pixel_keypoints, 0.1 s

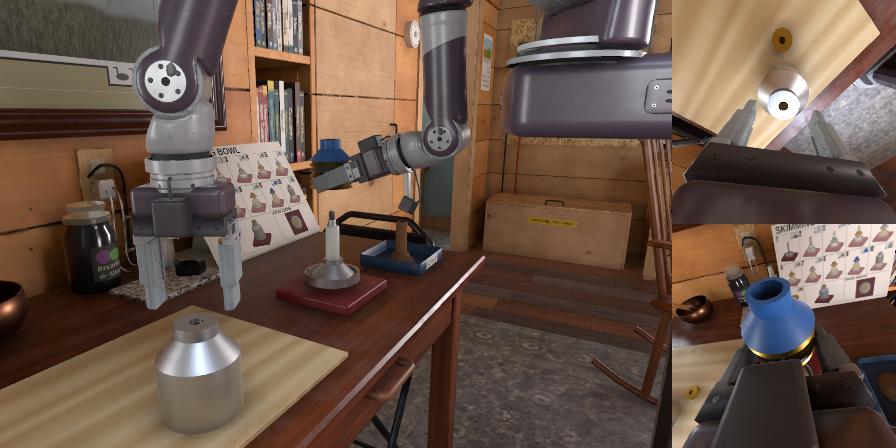R -4 -80 847, -80 26 54, 50 -20 84, 79. L -157 78 505, 1 97 24, 100 0 -6, 74. Base. Camera 1103, -1 -97 -23

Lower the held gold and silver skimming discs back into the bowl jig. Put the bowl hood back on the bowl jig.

R551433497484469506508458494 L348458507401618504315616504 B500500500
